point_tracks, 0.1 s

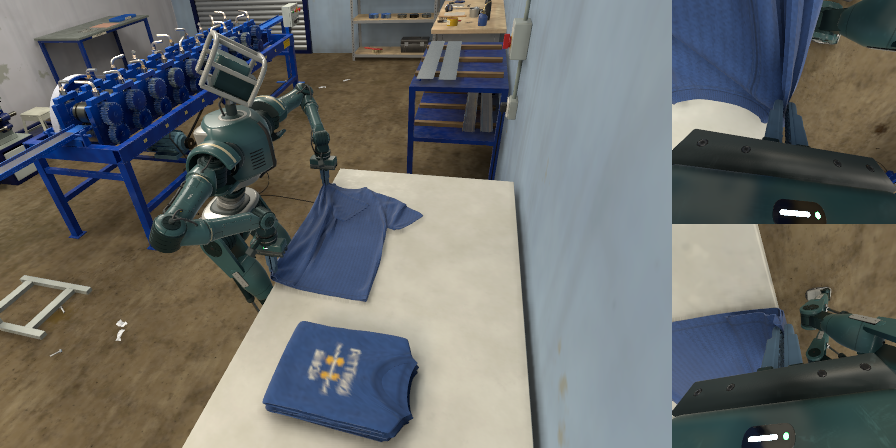R -214 151 1480, 7 81 58, -96 -10 26, 4. L -47 -189 1941, 8 82 57, -96 -10 27, 5. Base. Camera 1817, -7 -81 -58
0: (266.6, 239.4, 1.410)
1: (275.5, 267.6, 1.477)
2: (269.1, 266.7, 1.483)
10: (322.0, 156.4, 1.872)
11: (321.8, 180.4, 1.944)
12: (327.3, 180.8, 1.937)
base: (0.000, 0.000, 0.000)

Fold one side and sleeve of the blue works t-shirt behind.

0: (266.5, 242.1, 1.417)
1: (275.0, 270.0, 1.484)
2: (269.3, 269.2, 1.489)
10: (321.5, 158.6, 1.879)
11: (321.2, 182.5, 1.952)
12: (326.9, 182.9, 1.945)
